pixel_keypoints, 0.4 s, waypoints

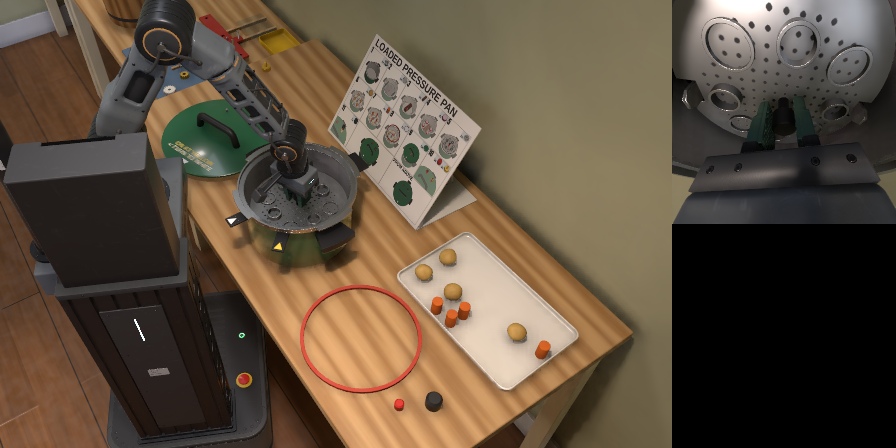R -87 -66 1527, 6 57 82, -80 -46 38, 25. Base. Camera 1254, 0 -64 -77

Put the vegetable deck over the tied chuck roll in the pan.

R456408501472467499451448504 B500500500
